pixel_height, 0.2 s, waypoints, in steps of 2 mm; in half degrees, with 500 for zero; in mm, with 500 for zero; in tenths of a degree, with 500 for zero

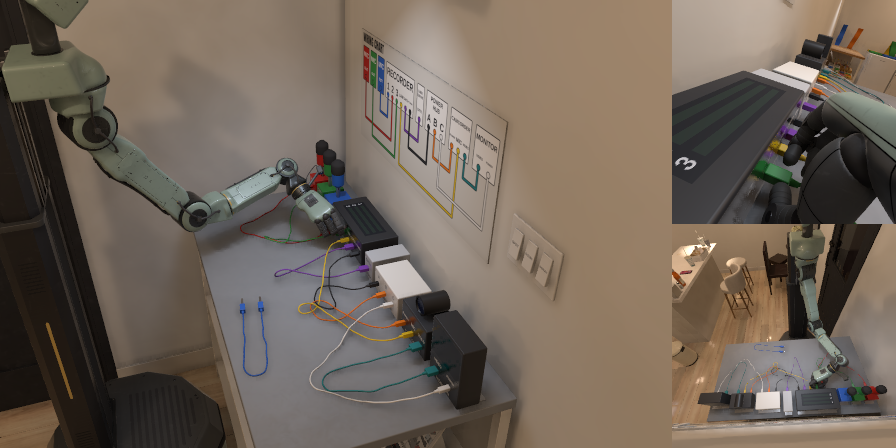R -7 1061 1684, 46 89 -5, 37 -24 -90, 11, tips 23 35 129, 24 78 130, 8 53 86, -13 49 78. Base. Camera 1894, -1 52 85, 100 1 0

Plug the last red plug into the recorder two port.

R335230421500500500501t500500500i499500500m500500502r500500500 B500500500
